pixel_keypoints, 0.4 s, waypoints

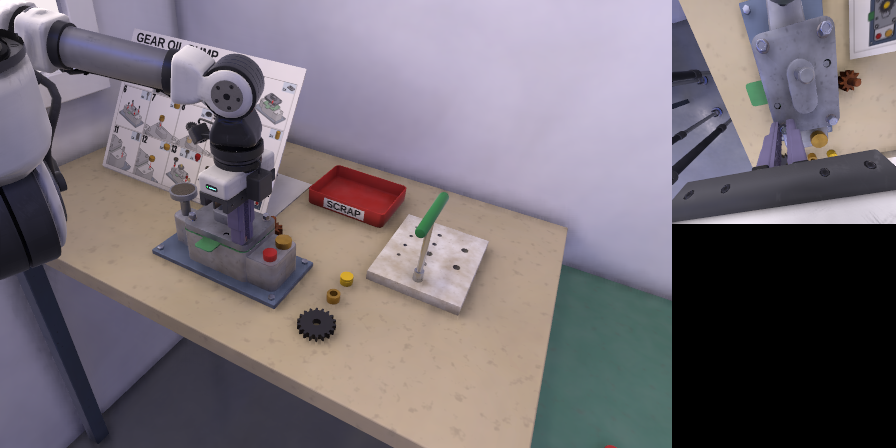R -142 13 687, -7 81 58, 46 -49 74, 9. Base. Camera 517, 7 -81 -58

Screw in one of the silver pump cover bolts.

R402407500401517506411508495
